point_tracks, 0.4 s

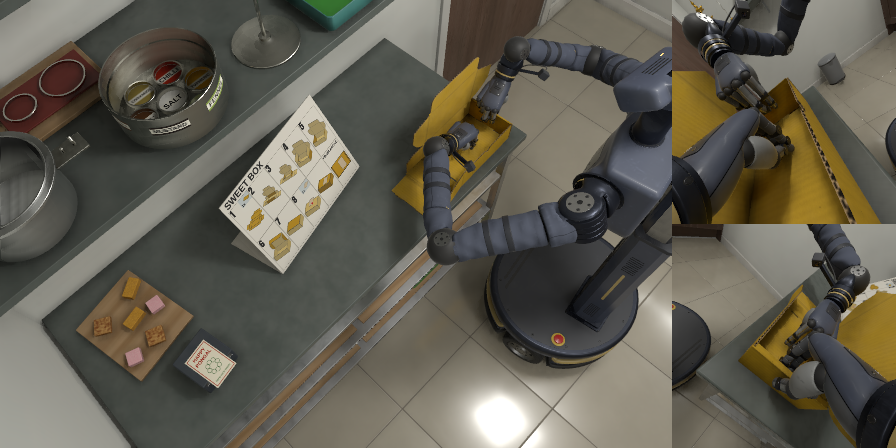R 483 -328 1825, 8 44 89, -59 74 -32, 4, tips 15 33 126, 21 54 125, 4 51 123, -7 25 75, -18 27 78. L 415 -242 1832, 29 21 93, -62 78 2, 0, tips 14 -52 121, 22 -47 124, 6 -50 124, -12 -46 120, -27 -53 109. Base. Camera 2392, -9 -45 -89
0: (497.8, 92.2, 1.718)
1: (493.2, 114.3, 1.829)
2: (489.2, 119.8, 1.821)
3: (0.015, 0.033, 0.126)
4: (0.021, 0.054, 0.125)
5: (0.004, 0.051, 0.123)
6: (-0.007, 0.025, 0.075)
7: (-0.018, 0.027, 0.078)
10: (465.2, 131.3, 1.720)
11: (466.5, 147.5, 1.832)
12: (470.6, 142.4, 1.832)
13: (0.014, -0.052, 0.121)
14: (0.022, -0.047, 0.124)
15: (0.006, -0.050, 0.124)
16: (-0.012, -0.046, 0.120)
17: (-0.027, -0.053, 0.109)
base: (0.000, 0.000, 0.000)

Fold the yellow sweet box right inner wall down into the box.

0: (496.2, 95.8, 1.735)
1: (491.8, 118.3, 1.845)
2: (488.5, 122.7, 1.838)
3: (0.015, 0.047, 0.122)
4: (0.021, 0.050, 0.124)
5: (0.004, 0.047, 0.121)
6: (-0.009, 0.028, 0.071)
7: (-0.016, 0.028, 0.073)
10: (464.9, 132.9, 1.727)
11: (466.3, 149.2, 1.839)
12: (470.4, 144.1, 1.839)
13: (0.020, -0.078, 0.103)
14: (0.019, -0.030, 0.114)
15: (0.005, -0.040, 0.119)
